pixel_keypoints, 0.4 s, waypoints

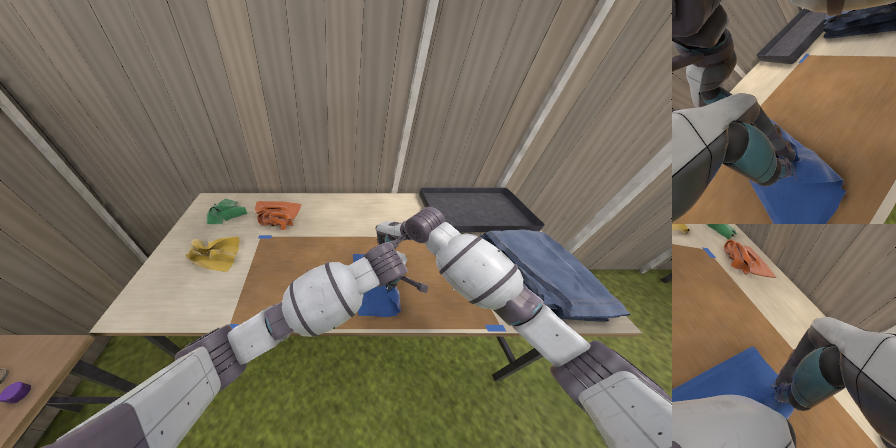R 183 101 859, -1 74 67, -42 -61 67, 0, tips 19 44 154, 26 60 154, 6 61 153. L 184 194 754, 0 74 68, -42 61 -67, 0, tips 21 -44 154, 31 -62 155, 6 -60 153. Base. Head 0 42. Camera 1549, 0 -74 -67

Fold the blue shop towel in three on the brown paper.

R544508510541543510538538510t506530489i503483493m500494497 L551555512545591511546584510t504470488i498519492m501506497 B500500500 E500500
